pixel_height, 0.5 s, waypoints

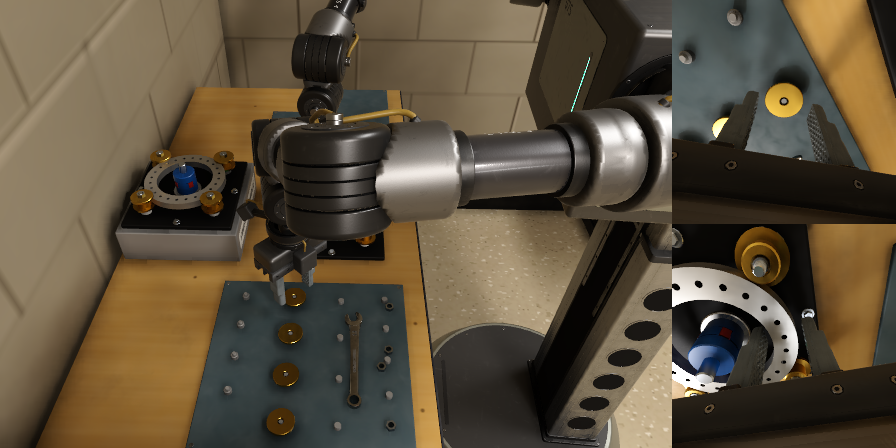R -2 693 851, 12 99 -1, 3 0 100, 36. L -70 690 584, -1 100 0, 73 0 68, 50. Base. Camera 727, 0 68 73, 100 0 0

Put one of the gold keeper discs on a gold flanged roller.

R336156111500499514500 L293286038500500500500
